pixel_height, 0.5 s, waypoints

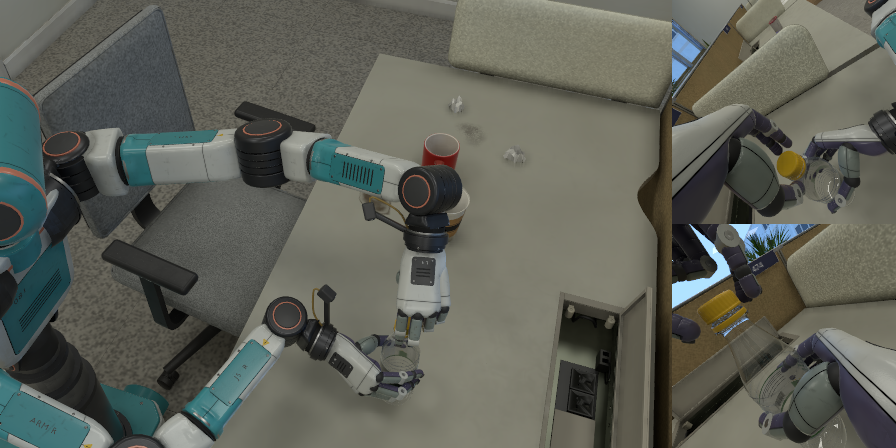R 136 1006 572, 89 34 29, 30 0 -95, 50, tips 15 11 123, 22 75 123, 4 77 122, -12 77 120, -28 76 107. L 121 890 573, -1 100 0, 8 0 100, 42, tips 15 -19 122, 24 -76 123, 6 -76 123, -9 -32 78, -18 -32 70. Camera 1106, 1 75 66, 100 -1 0

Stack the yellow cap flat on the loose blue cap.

R407362099500500500485t497522495i499482497m500499500r500496499l501496500 L405322215500507499500t500501500m500500500r500500499l500500500
